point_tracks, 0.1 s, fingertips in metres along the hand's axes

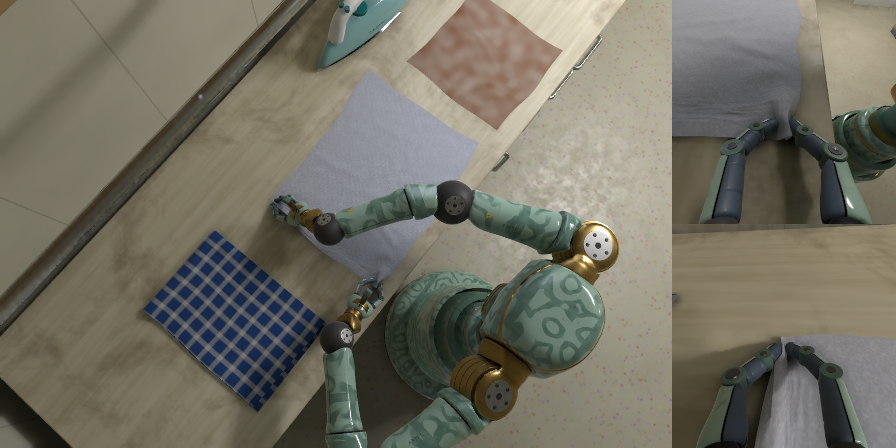R -135 -46 1139, -70 -33 63, 55 -82 18, 1, tips 0 -7 97, 0 5 97. L 87 131 1099, 50 -53 69, 80 58 -13, 5, tips 0 7 98, 0 -9 98. Camera 1110, 0 -22 -98
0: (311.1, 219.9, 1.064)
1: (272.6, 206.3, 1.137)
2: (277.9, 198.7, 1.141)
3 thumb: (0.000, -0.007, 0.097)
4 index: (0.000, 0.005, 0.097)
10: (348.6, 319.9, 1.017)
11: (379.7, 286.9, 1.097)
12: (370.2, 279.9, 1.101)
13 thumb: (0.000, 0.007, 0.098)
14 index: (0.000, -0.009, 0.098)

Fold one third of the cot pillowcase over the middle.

0: (311.2, 219.9, 1.066)
1: (273.0, 206.1, 1.140)
2: (278.1, 198.9, 1.144)
3 thumb: (0.000, -0.001, 0.096)
4 index: (0.000, -0.002, 0.096)
10: (348.5, 319.8, 1.018)
11: (378.5, 286.2, 1.100)
12: (371.0, 280.7, 1.102)
13 thumb: (0.000, -0.001, 0.097)
14 index: (0.000, -0.001, 0.097)
